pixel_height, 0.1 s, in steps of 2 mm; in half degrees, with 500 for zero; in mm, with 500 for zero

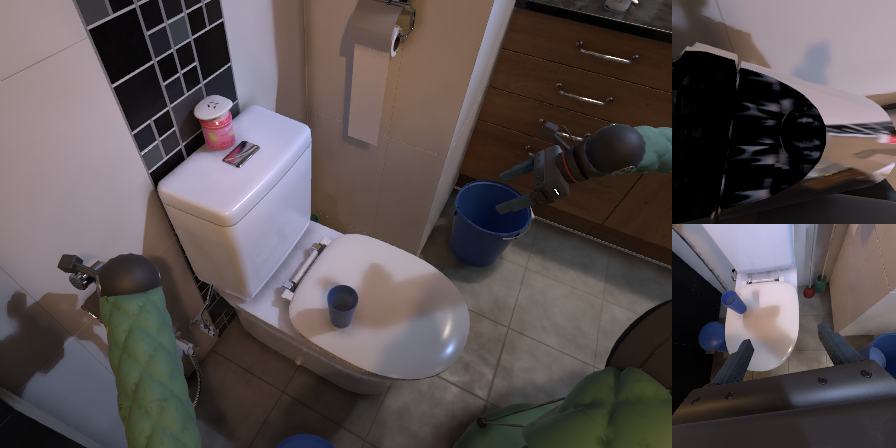R 376 622 617, -63 74 21, 32 0 95, 90. L -409 710 409, -54 77 35, 48 -6 87, 23. Camera 1409, 2 77 64, 100 -3 0

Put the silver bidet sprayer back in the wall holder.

R504191394 L099290351495500503477
